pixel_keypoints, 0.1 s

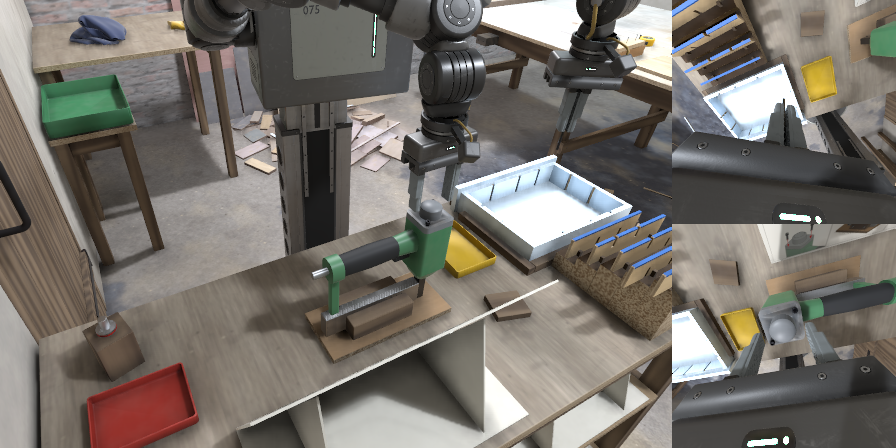R 162 -44 774, 0 79 62, -88 28 -37, 58. L 412 -180 820, -1 79 61, -99 -8 9, 3. Base. Camera 687, 1 -79 -61

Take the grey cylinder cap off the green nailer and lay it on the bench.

R603376513611462512574480512 L750248500722349500733350500 B500500500
